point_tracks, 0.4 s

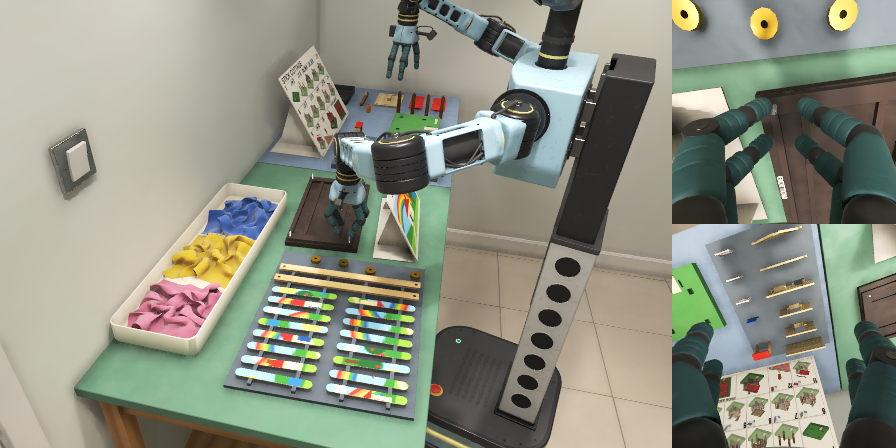R 206 -474 1575, -2 83 55, -48 48 -74, 112, tips 19 -66 131, 19 66 131, -19 66 131, -19 -66 131. L 26 6 1296, -2 83 56, -95 -19 23, 19, tips 19 18 131, 19 -18 131, -19 -18 131, -19 18 131. Base. Camera 798, 2 -83 -56
0: (406.1, 27.5, 1.508)
1: (410.2, 63.0, 1.623)
2: (393.7, 74.0, 1.526)
3: (0.019, -0.066, 0.131)
4: (0.019, 0.066, 0.131)
5: (-0.019, 0.066, 0.131)
6: (-0.019, -0.066, 0.131)
10: (347.0, 183.9, 1.229)
11: (337.8, 223.8, 1.301)
12: (352.8, 226.7, 1.291)
13: (0.019, 0.018, 0.131)
14: (0.019, -0.018, 0.131)
15: (-0.019, -0.018, 0.131)
16: (-0.019, 0.018, 0.131)
base: (0.000, 0.000, 0.000)

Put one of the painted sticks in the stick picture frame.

0: (406.1, 27.6, 1.508)
1: (410.1, 63.0, 1.623)
2: (393.6, 74.1, 1.526)
10: (329.4, 207.8, 1.132)
11: (322.0, 248.1, 1.208)
12: (334.9, 254.8, 1.188)
14: (0.019, -0.017, 0.131)
15: (-0.019, -0.017, 0.131)
